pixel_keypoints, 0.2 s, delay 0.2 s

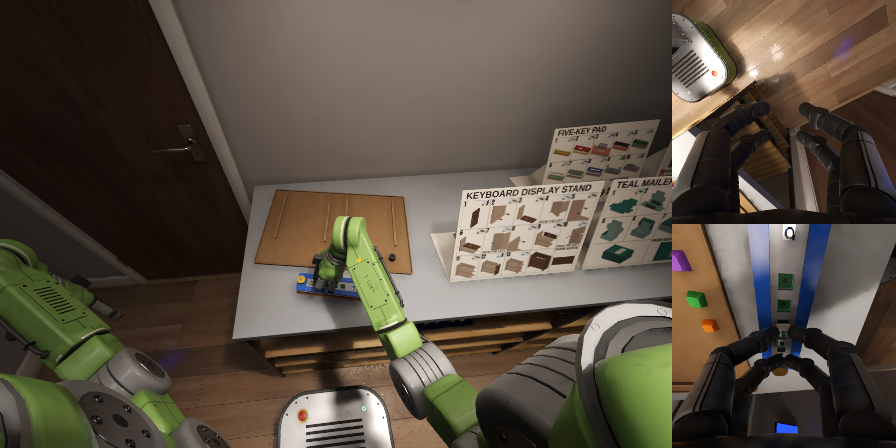R -43 170 764, -30 58 76, -4 78 -62, 8, tips 18 -12 146, 18 12 146, -18 7 145, -18 -8 146. L -563 225 620, 0 61 79, -89 -36 28, 31, tips 18 23 147, 18 -23 147, -18 -24 146, -18 23 146. Base. Head -6 52. Camera 767, 0 -61 -79

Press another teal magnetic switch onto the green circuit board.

R496558508485581504484590511t500503499i500496498m500499499r500501500 L226608499260629501276645498t501500500i500500500m500500500r500500500 B500500500 E500500
